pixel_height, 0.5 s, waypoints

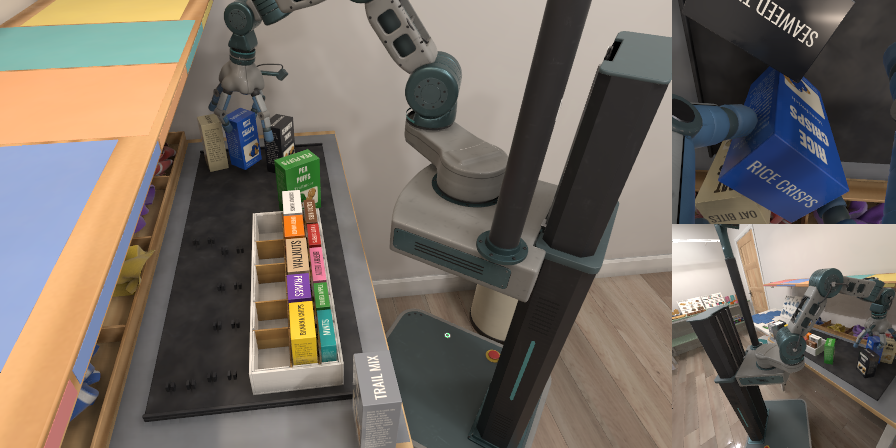R -250 545 1121, -16 99 2, -58 -8 -81, 61, tips 0 -39 157, 98 0 155, 0 41 157, -101 0 155. Base. Camera 704, -1 62 79, 100 1 0

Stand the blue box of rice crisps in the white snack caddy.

R242129158500425496485t500510497i500500500m500483495r501500500 B500500500
